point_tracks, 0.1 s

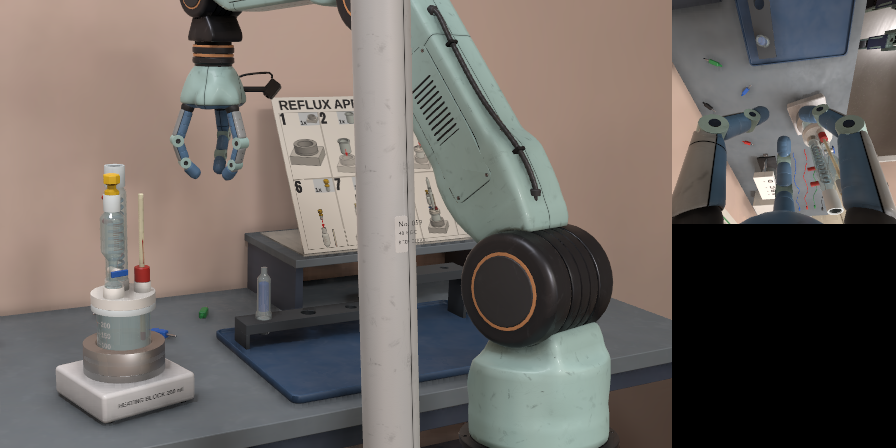R -179 -83 1406, -2 98 21, -15 20 -97, 40, tips 0 -28 146, 24 14 147, -24 14 147. Base. Camera 1403, 3 -98 -21
0: (212.5, 84.5, 1.381)
1: (218.3, 163.9, 1.435)
2: (207.3, 169.9, 1.378)
3: (0.000, -0.028, 0.146)
4: (0.024, 0.014, 0.147)
5: (-0.024, 0.014, 0.147)
base: (0.000, 0.000, 0.000)

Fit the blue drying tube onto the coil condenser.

0: (233.9, 98.7, 1.417)
1: (239.1, 175.5, 1.472)
2: (227.9, 181.9, 1.415)
5: (-0.024, 0.013, 0.146)
